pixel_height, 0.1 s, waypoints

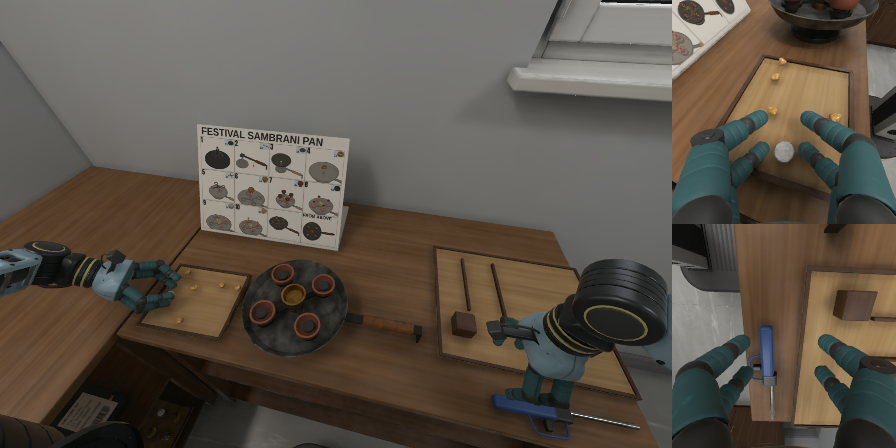R 300 477 143, 0 100 0, 17 0 99, 66, tips 19 -41 132, 19 41 131, -19 41 131, -19 -41 131. L -390 545 328, 80 59 8, 10 0 -99, 31, tips 19 24 131, 19 -24 131, -19 -23 131, -19 24 131. Base. Head 12 45. Camera 582, 0 71 71, 100 0 0

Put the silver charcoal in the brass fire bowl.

R517366105499501501501t500500500i500500500m500501500r500499500 L169290032500500499499i500500500m500500500r500501500 B500500500 E502500
